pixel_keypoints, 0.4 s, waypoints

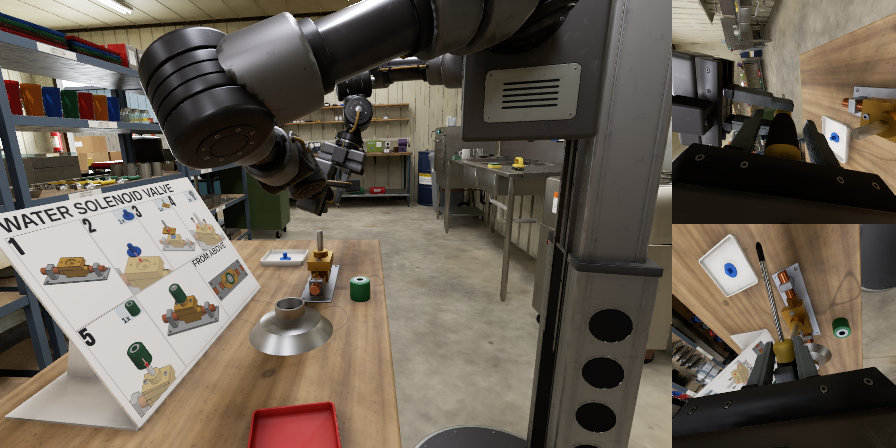R -13 -68 866, -32 95 1, 92 31 -23, 26. L -21 -66 847, 20 12 97, -33 94 -5, 56. Camera 336, -3 -97 -23

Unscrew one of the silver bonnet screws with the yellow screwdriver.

R509388500490455496497460503 L478441504485480503496436503
